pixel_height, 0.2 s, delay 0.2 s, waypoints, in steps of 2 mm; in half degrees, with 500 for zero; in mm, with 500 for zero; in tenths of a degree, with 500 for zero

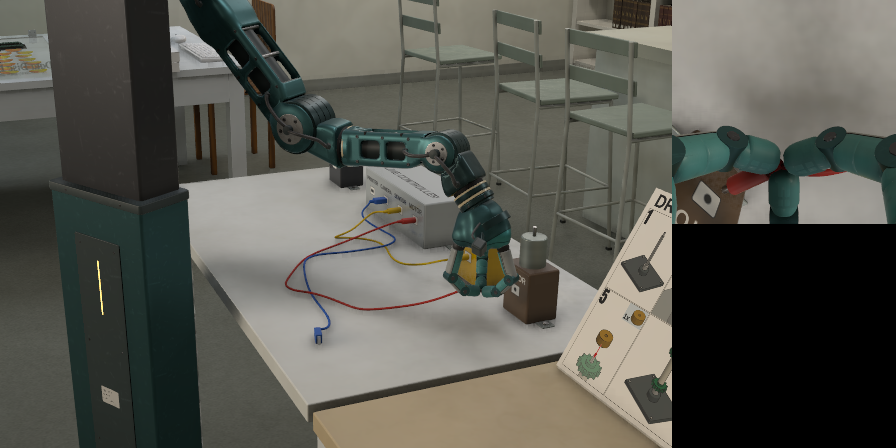R 232 634 1436, 3 100 2, -76 1 65, 5, tips 0 -12 137, 8 5 136, -10 6 137. Base. Camera 1538, 0 34 94, 100 0 0

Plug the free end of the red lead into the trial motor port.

R480294452501502500497t500501499i499500500m501499499 B500500499
